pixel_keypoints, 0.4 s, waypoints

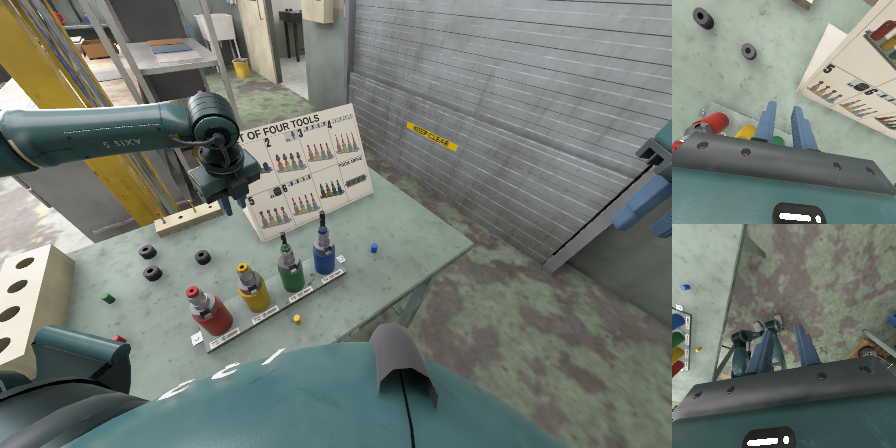R 391 -2 298, 0 70 72, 95 23 -23, 31. L -222 -40 517, -21 53 82, 69 -52 51, 22. Base. Head 12 46. Camera 1316, 0 -70 -72

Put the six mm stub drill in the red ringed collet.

R894356500 L354409691377454656361465666 E500500
